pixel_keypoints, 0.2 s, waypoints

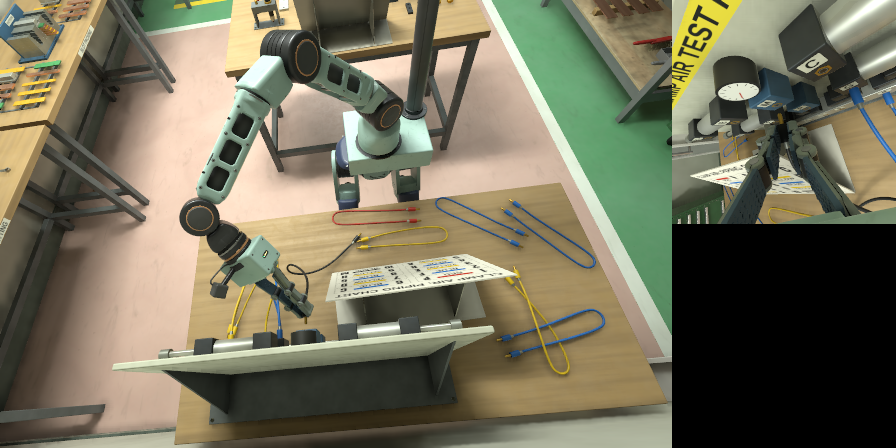R -75 179 686, 62 69 38, -75 36 56, 13. Base. Camera 967, -11 -45 -89

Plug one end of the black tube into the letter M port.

R426574497469623505462626496
